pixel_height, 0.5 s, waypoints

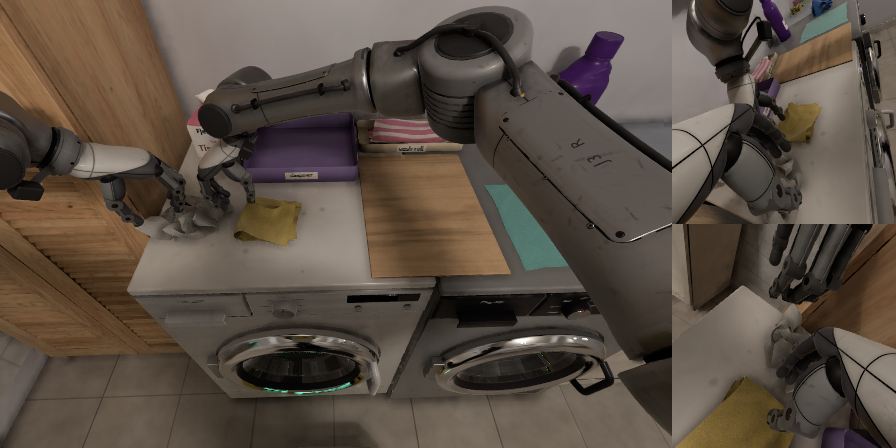R -207 482 483, 19 98 0, -98 19 0, 41, tips 14 22 134, 25 79 135, 7 80 135, -11 80 132. L -312 414 388, 0 100 0, -79 0 -62, 49, tips 13 -19 134, 25 -83 136, 7 -83 135, -11 -84 131. Base. Head 0 49. Camera 552, 0 75 66, 100 0 0

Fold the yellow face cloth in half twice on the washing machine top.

R241190097500500505516t498491500i500510500m500509500r500509500 L155210138500500500501t500500500i500500500m500501500r500500500 B500500500
